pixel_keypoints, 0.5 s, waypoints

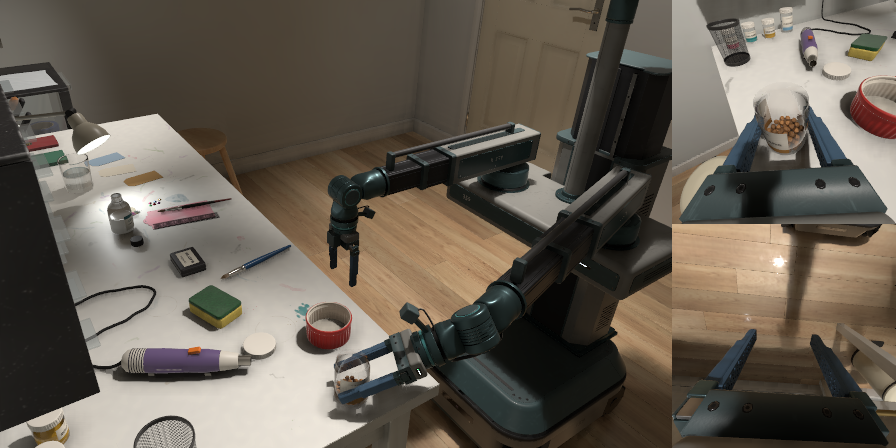R 18 127 1439, -1 85 52, 54 44 -71, 80. L 14 268 941, -91 40 13, -11 -52 85, 57. Camera 1500, 1 -85 -52

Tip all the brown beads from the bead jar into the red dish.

R507513500496557500517586500 L577685493507695482512739490
